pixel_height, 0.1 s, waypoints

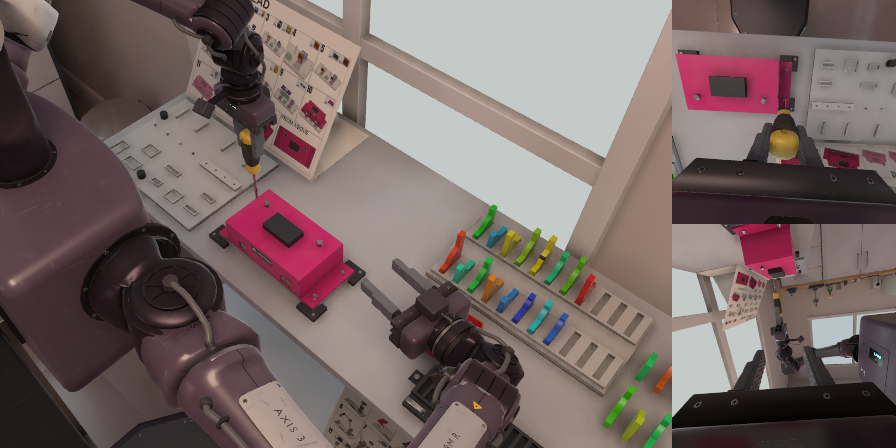R 69 801 553, -62 6 78, -78 -4 -62, 50. L -157 842 875, 0 100 0, -71 0 71, 31. Base. Camera 1038, 0 77 63, 100 0 0

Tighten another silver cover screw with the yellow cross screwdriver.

R383277236499500500500 L250145194500501500469 B500501500
